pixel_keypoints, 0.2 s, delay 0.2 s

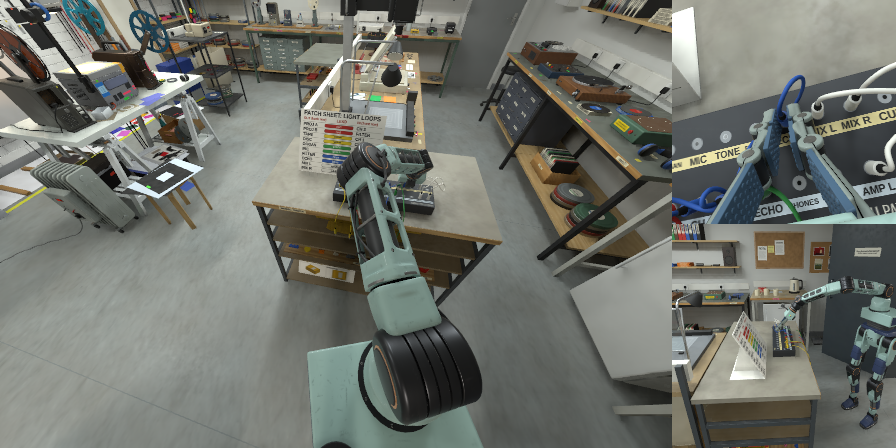R 316 -187 1024, 12 6 99, 98 16 -13, 10. Base. Camera 1593, 0 -65 -76

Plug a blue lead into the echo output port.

R572432514564442511568443513 B500500500
